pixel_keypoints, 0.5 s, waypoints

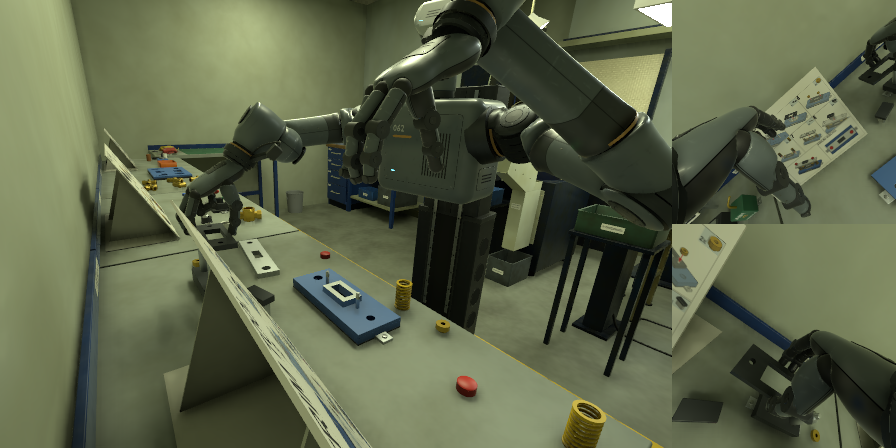R -234 13 630, -3 95 30, -87 13 -48, 49, tips 17 14 124, 27 80 125, 6 80 124, -13 42 57. L 70 -67 373, -1 95 30, 88 -13 45, 96, tips 17 13 122, 29 -106 123, 6 -107 125, -18 -107 121. Base. Camera 1232, 2 -95 -31

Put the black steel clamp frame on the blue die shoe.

R453482386468577392440588394t501519497i499491499m500491499r500499501 L569235501598407501518414501 B499500500
